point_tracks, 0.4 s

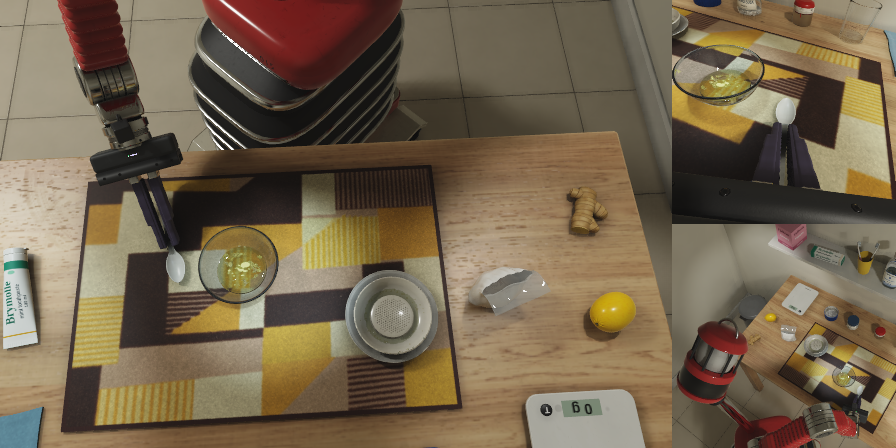R -284 25 888, 24 92 33, -96 28 -9, 8. Camera 873, 0 -33 -94
0: (141.6, 170.3, 0.849)
1: (175.3, 235.3, 0.889)
2: (158.8, 240.0, 0.887)

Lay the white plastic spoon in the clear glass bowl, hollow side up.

0: (136.4, 164.3, 0.827)
1: (168.6, 231.9, 0.867)
2: (156.7, 235.3, 0.865)
